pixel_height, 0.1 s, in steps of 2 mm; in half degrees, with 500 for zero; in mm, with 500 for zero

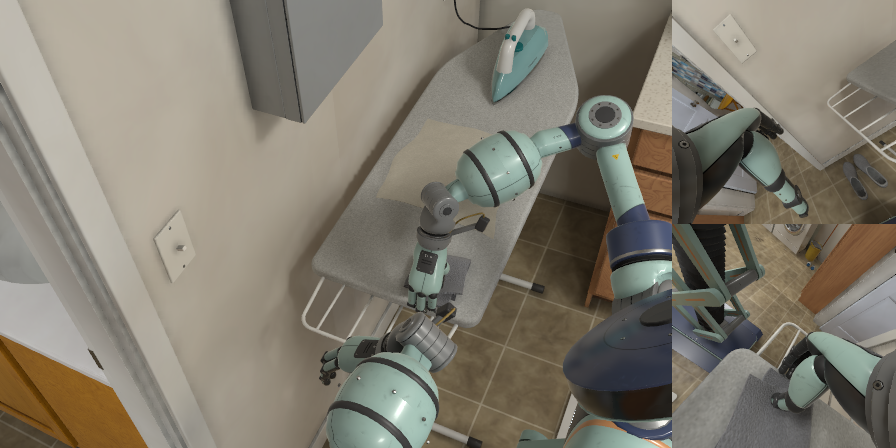R 99 1196 888, 11 96 25, -41 28 -87, 31, tips 15 24 125, 21 70 126, 4 70 126, -12 71 122. L -35 1035 607, 0 100 0, 89 0 -46, 96, tips 15 12 123, 21 -106 124, 4 -106 125, -13 -107 122. Camera 2097, -6 74 67, 100 8 0

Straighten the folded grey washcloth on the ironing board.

R435294449500500500496t500504500i500496500m500496500r500496500 L367379531
